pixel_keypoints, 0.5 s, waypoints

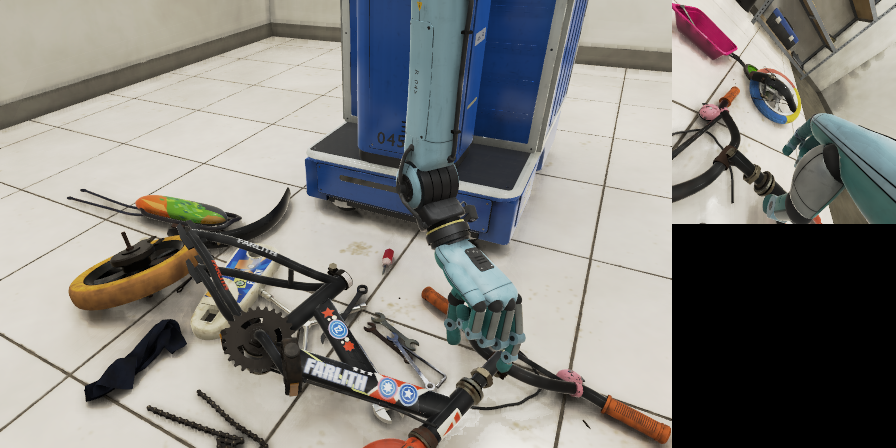R 214 186 719, -7 96 28, 64 26 -72, 43, tips 18 14 148, 18 98 149, 8 52 88, -12 48 79, -25 46 71. Camera 695, -3 -84 -54

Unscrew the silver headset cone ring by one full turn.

R673562455630652475670688476t500500500i500500500m500499500r500500500l500500500
